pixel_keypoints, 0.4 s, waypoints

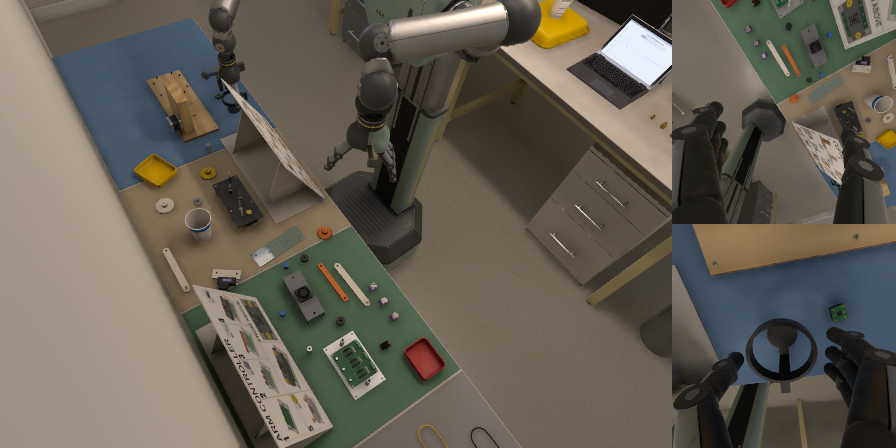R -385 -478 1726, -7 53 85, -48 -76 43, 93, tips 0 -56 145, 23 55 147, 0 55 147, -23 55 146. L 59 -132 1077, -8 53 84, -100 -6 -6, 126, tips 0 76 145, 23 -74 147, 0 -74 147, -23 -74 147. Base. Camera 2160, 8 -53 -84

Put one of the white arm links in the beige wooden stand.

R392269502402321504392295501t500504500i500496500m500496500r500496500 L531360500493411500555417500 B500500500
